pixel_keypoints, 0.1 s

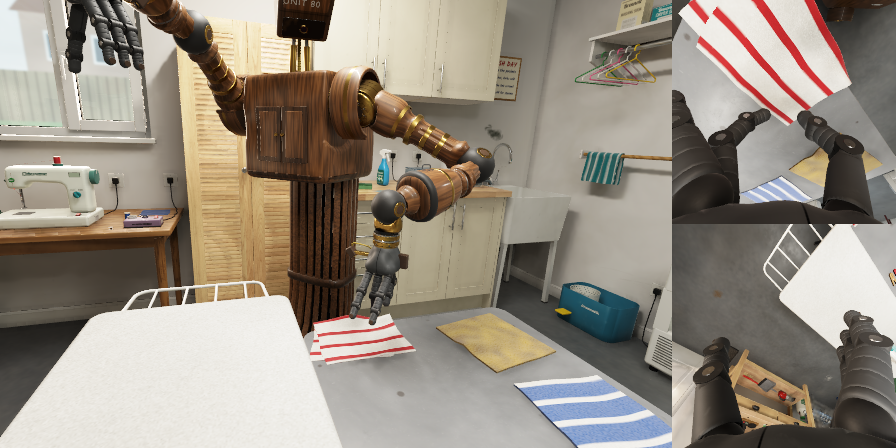R -401 -275 578, -3 97 24, 88 14 -45, 126, tips 0 -75 145, 23 74 147, 0 74 147, -23 74 147. L 109 189 812, -3 97 24, 52 -19 83, 31, tips 0 25 145, 23 -103 129, 0 -23 146, -23 -102 129. Camera 1220, 3 -97 -24

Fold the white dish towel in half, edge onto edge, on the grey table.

R253139500 L554549484557615485543628484t500500499i500500500m500500500r500500500
